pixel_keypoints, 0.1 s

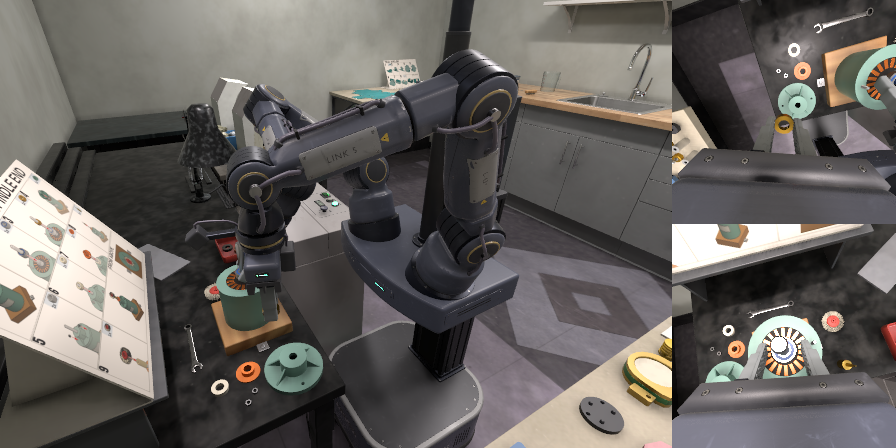R -198 96 745, -52 81 26, -31 -46 83, 48. L -106 133 563, 1 87 49, -14 -49 86, 25. Base. Camera 1366, 0 -87 -49

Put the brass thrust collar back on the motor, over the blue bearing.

R433494496 L426528500435615481434628520 B500500500
